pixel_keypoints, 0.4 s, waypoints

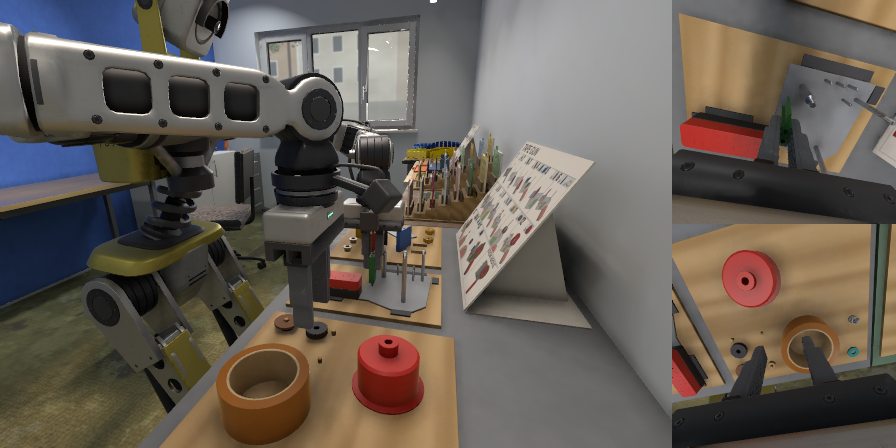R -27 90 385, 2 96 30, -29 29 -91, 44. L 72 74 662, 2 95 30, 96 7 -28, 11. Base. Camera 323, -2 -95 -30

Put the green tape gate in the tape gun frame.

R471464500 L536473505540562506531561502 B500500500
